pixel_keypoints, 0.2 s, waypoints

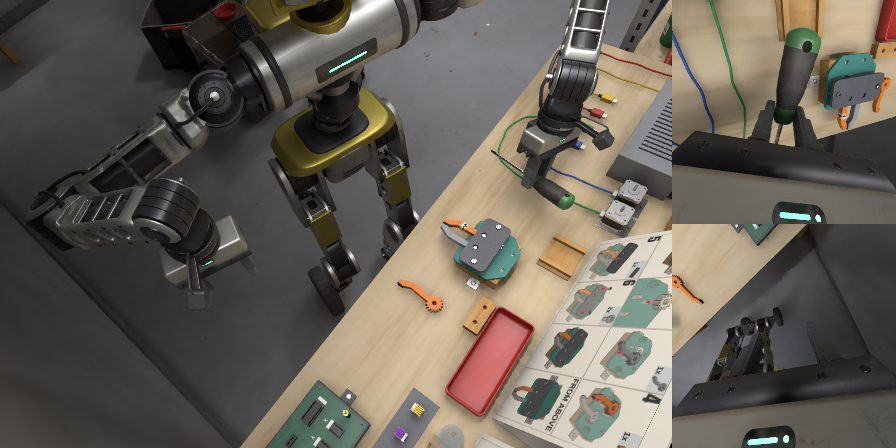R -166 86 698, 15 49 86, -89 45 -10, 61. L 396 -91 892, 0 70 71, -85 37 -37, 26. Base. Camera 881, -15 -49 -86

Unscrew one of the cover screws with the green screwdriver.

R377520496428559493383586500 L722340489693426484701423474 B500500500
